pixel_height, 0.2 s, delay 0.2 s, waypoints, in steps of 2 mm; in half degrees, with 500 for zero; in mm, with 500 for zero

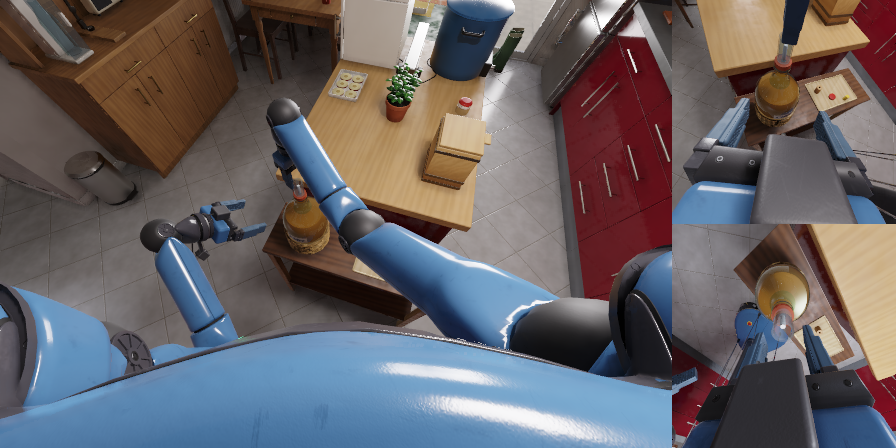R -117 618 491, 0 100 0, 69 0 72, 52. L -242 628 364, 60 57 55, 68 0 -74, 94. Camera 1752, 0 88 47, 100 0 0

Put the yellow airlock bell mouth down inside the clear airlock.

R307178566499501501500 L250215562
